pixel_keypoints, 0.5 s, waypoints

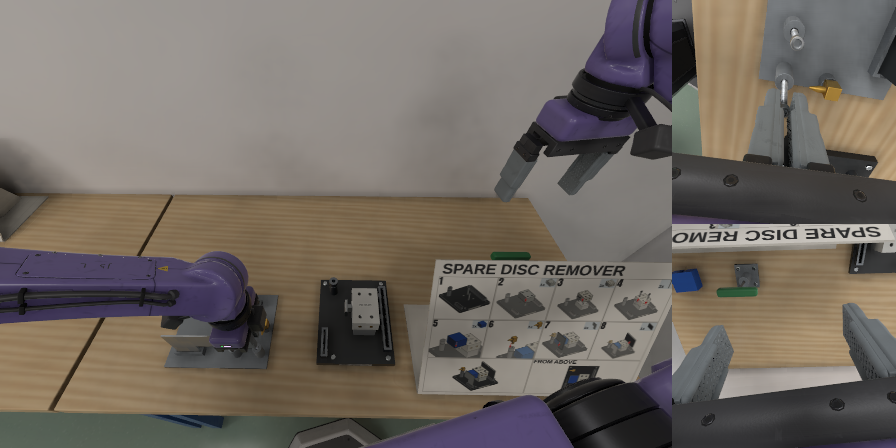R 297 -55 411, 0 65 76, -99 11 -9, 94. L -166 220 539, 0 65 76, 2 -76 65, 9. Base. Camera 659, 0 -65 -76

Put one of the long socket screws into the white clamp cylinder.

R757325500 L392601393413640408411657417 B500500500
